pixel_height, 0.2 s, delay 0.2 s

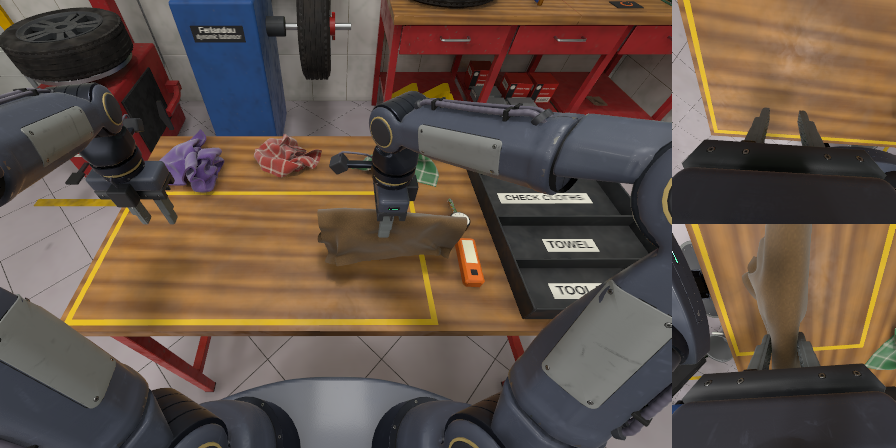R 91 479 375, 0 100 0, 0 0 100, 34. L -340 464 378, 0 100 0, 100 0 0, 40. Base. Head 0 52. Camera 616, 0 79 61, 100 0 0

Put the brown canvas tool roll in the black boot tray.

R394222138500500500494 L157216152 B500500500
